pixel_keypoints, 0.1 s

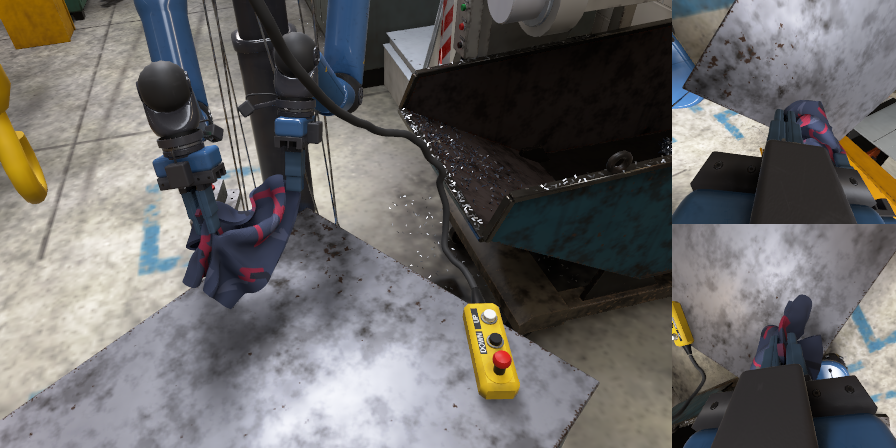R -211 1 845, 20 92 34, -97 12 23, 11. L -75 -74 946, -4 94 33, -19 32 -93, 4. Camera 1623, -6 -74 -67

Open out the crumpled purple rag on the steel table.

R340391506375492501363495506 L460319482453423477456420472
